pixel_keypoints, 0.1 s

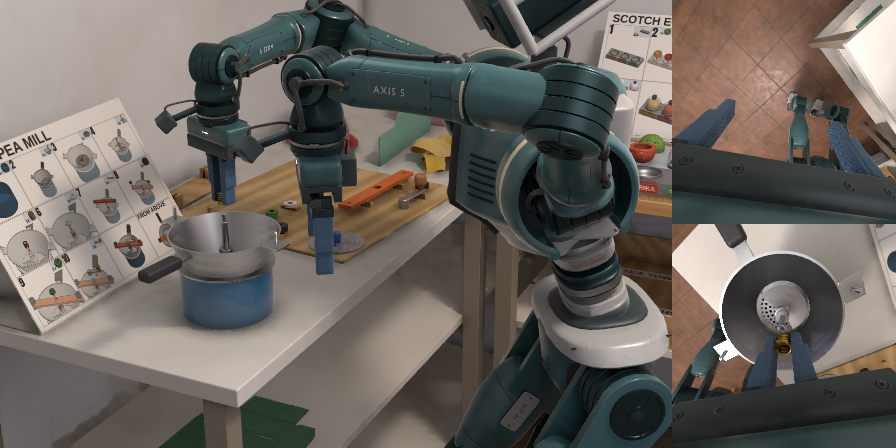R -177 -46 1756, 3 93 37, -65 -26 71, 17. L -19 25 1359, 3 93 37, -10 -36 93, 110. Base. Camera 1658, -3 -93 -37

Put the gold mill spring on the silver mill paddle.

R381349498389461501383456494 L480388500
